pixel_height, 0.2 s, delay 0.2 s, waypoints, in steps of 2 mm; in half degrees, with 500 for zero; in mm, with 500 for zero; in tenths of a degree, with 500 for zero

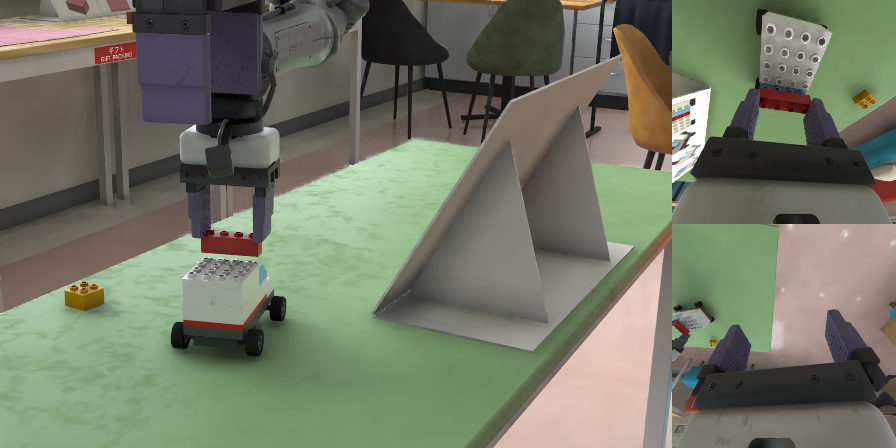R -77 107 633, 0 100 0, -20 0 -98, 94. L -107 330 1075, 0 100 0, -98 0 19, 56. Base. Camera 1151, 0 29 96, 100 -2 0

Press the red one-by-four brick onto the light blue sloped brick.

R206087522 L230227409500501500490 B500500500
